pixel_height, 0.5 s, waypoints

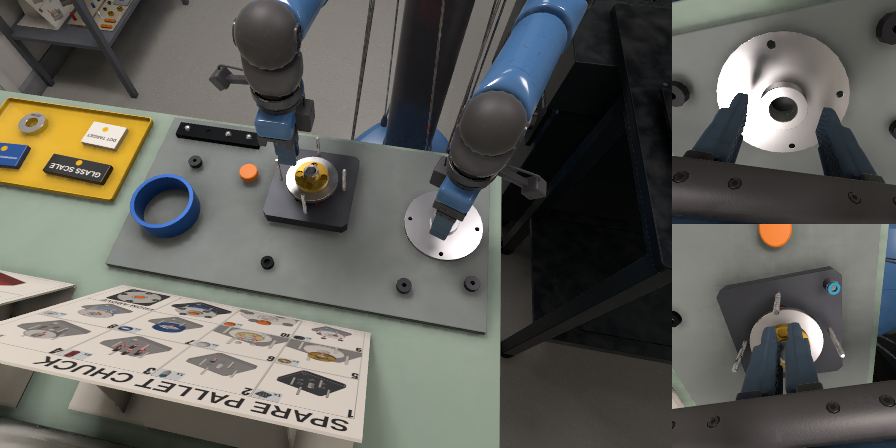R -85 545 413, -1 100 0, 18 0 98, 10. L 180 604 328, 0 100 0, -53 0 -85, 65. Base. Camera 659, -1 89 46, 100 1 0

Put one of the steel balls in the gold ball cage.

R292161097501501499490 L448213056 B500500500
